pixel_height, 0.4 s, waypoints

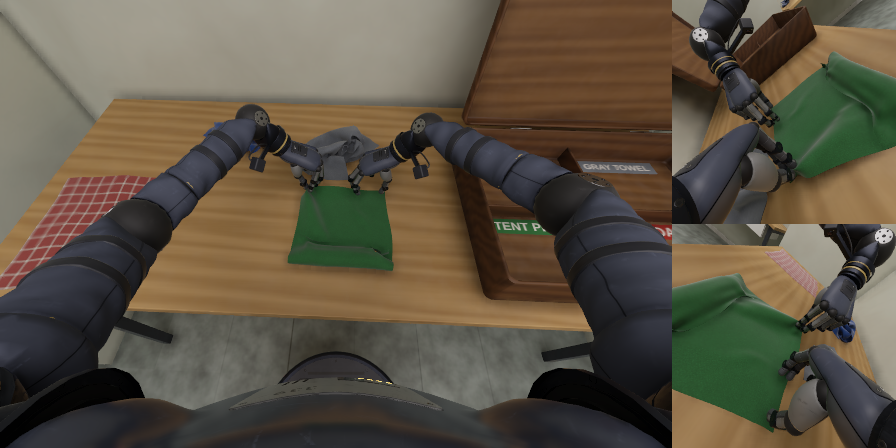R 94 596 486, -1 100 0, -100 -1 5, 50, tips 15 14 124, 24 79 125, 6 80 125, -10 40 66, -22 39 59. L -71 578 485, 2 100 0, -100 2 1, 0, tips 14 -37 126, 24 -47 125, 8 -50 127, -10 -43 56, -22 -42 51. Base. Head 0 58. Camera 620, 0 85 53, 100 0 0

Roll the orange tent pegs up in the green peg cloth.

R368190016500500500499t500500500i500500500m500500500r500500500l500500500 L309185042t502485495i498505498m498508496r500500500l500500500 B500500500 E500500
